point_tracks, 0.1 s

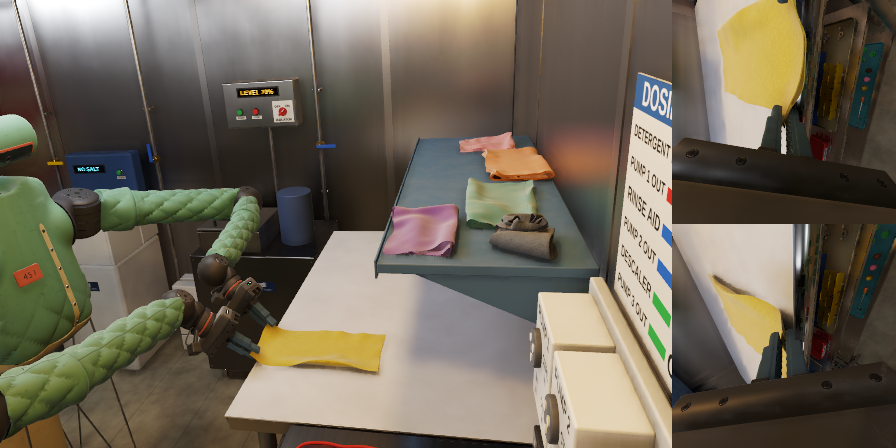R -199 306 1317, 81 53 23, -58 78 25, 7. L -172 261 1433, 74 66 -16, -48 67 56, 7. Base. Camera 1646, -8 -94 -34
0: (208.8, 325.8, 1.290)
1: (255.2, 346.1, 1.314)
2: (249.1, 354.2, 1.321)
10: (236.5, 291.8, 1.451)
11: (266.9, 325.8, 1.440)
12: (271.3, 319.8, 1.425)
base: (0.000, 0.000, 0.000)

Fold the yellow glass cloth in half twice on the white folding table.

0: (207.2, 327.6, 1.291)
1: (253.0, 348.6, 1.315)
2: (248.0, 355.2, 1.321)
10: (235.5, 293.1, 1.455)
11: (266.4, 326.3, 1.442)
12: (269.6, 321.8, 1.430)
